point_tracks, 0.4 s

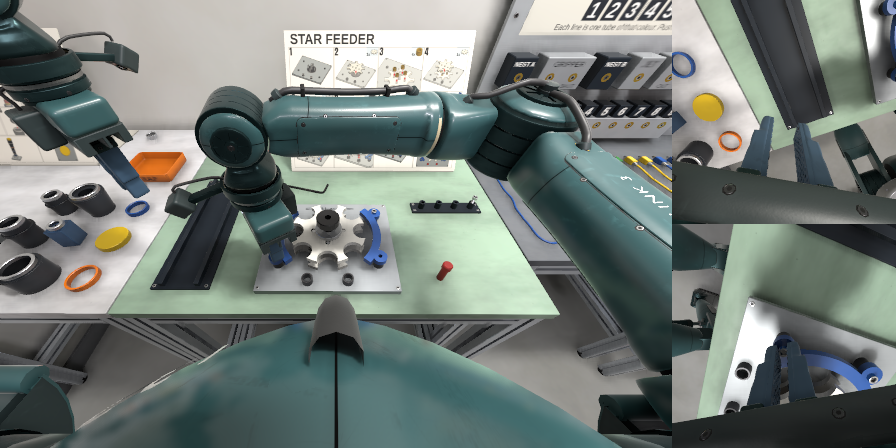R -101 43 391, -1 66 75, -54 -64 55, 9. L -290 -57 337, 1 67 75, 82 42 -38, 22. Base. Head 0 49. Camera 376, 0 -66 -75
0: (256.2, 194.7, 0.301)
1: (277.1, 255.5, 0.383)
2: (270.2, 243.3, 0.399)
10: (55.3, 91.0, 0.247)
11: (137.7, 188.0, 0.329)
12: (123.0, 177.3, 0.345)
base: (0.000, 0.000, 0.000)
head: (0.001, 0.850)

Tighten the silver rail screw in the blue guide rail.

0: (255.6, 194.8, 0.302)
1: (269.6, 254.1, 0.386)
2: (275.8, 244.8, 0.398)
10: (55.4, 91.3, 0.247)
11: (137.8, 188.1, 0.329)
12: (123.0, 177.4, 0.345)
head: (-0.001, 0.848)
